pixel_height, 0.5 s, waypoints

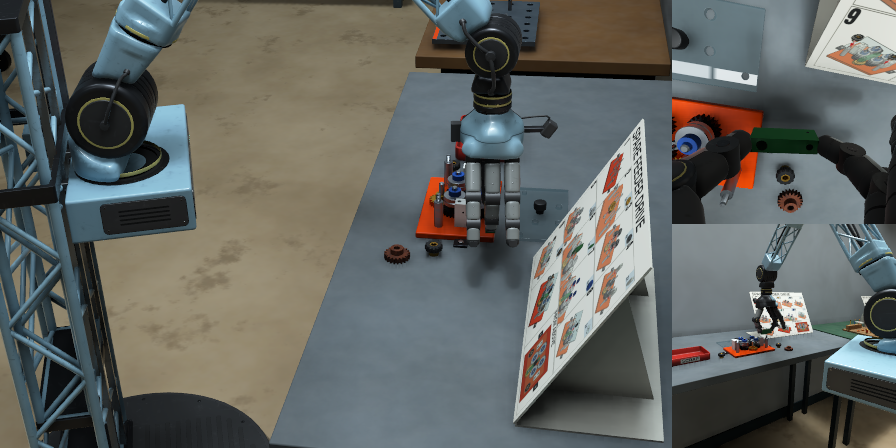R 214 862 1524, 0 100 -3, -8 -3 -100, 61, tips 0 -43 176, 30 107 171, 0 41 178, -30 105 172. Camera 949, -2 50 86, 100 5 0

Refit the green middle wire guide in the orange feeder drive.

R469166119500383501485t500518496i500497502m500471493r500491504
